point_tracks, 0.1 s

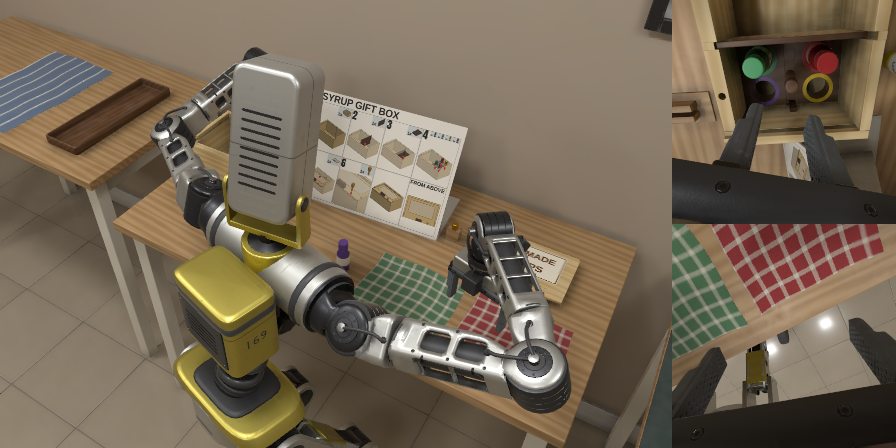R 275 164 1247, 0 74 67, 68 49 -55, 110. L -194 -253 1736, 0 74 68, 74 -45 49, 38. Base. Camera 1150, 0 -74 -67
0: (484.2, 263.8, 1.167)
1: (449.2, 288.4, 1.283)
2: (502.1, 325.5, 1.212)
10: (260.6, 92.1, 1.655)
11: (272.4, 126.5, 1.750)
12: (255.7, 134.6, 1.722)
base: (0.000, 0.000, 0.000)

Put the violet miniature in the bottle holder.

0: (484.2, 263.6, 1.167)
1: (449.1, 288.2, 1.283)
2: (502.0, 325.3, 1.212)
10: (264.7, 99.8, 1.625)
11: (278.3, 135.3, 1.717)
12: (257.7, 142.5, 1.692)
